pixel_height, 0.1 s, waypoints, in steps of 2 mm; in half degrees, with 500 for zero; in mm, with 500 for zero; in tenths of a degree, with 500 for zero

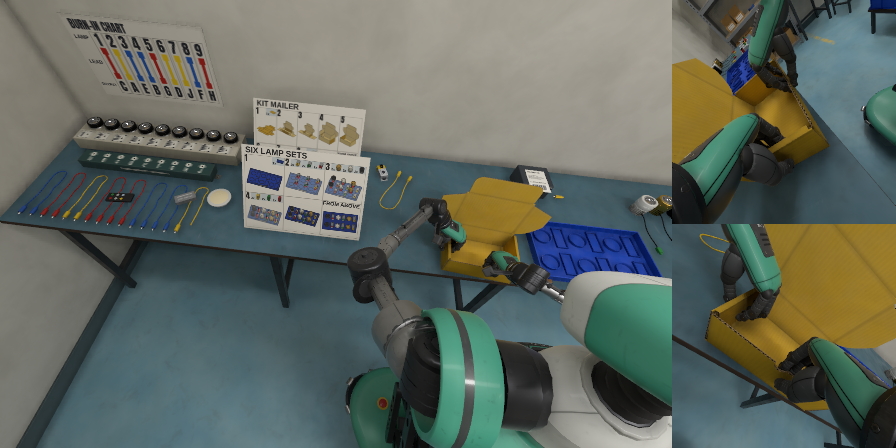R 541 897 454, 1 100 4, 14 -4 99, 0, tips 16 42 124, 22 54 125, 4 54 125, -12 53 120, -27 51 109. L 426 907 546, 0 100 1, -99 0 16, 5, tips 15 -35 123, 21 -55 124, 4 -57 124, -13 -57 121, -27 -59 109. Base. Camera 1746, 4 82 58, 100 -5 0

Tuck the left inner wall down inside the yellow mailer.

R486271425500500501501t501508497i500495498m500498499r500499500l500499500 L445249417499500500495t503488497i499507497m500502499r500501500l500500500 B500500500
